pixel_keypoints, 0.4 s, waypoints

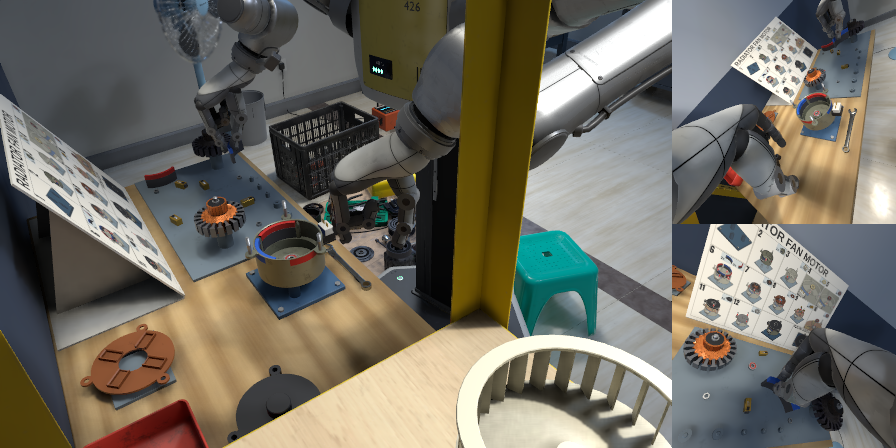R -198 -147 994, 8 82 56, -99 14 -7, 0, tips 17 42 134, 18 57 136, 7 49 68, -11 47 60. L 44 12 662, 8 82 56, 98 4 -20, 31, tips 13 -18 134, 16 -83 135, 7 -47 80, -11 -44 71. Base. Camera 553, -8 -82 -56

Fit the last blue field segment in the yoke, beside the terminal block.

R391280452410381451398379461t502516494i502483493m500500500r500500500 L529382500553515501516512499t500500500i500500500m499501500r500501499
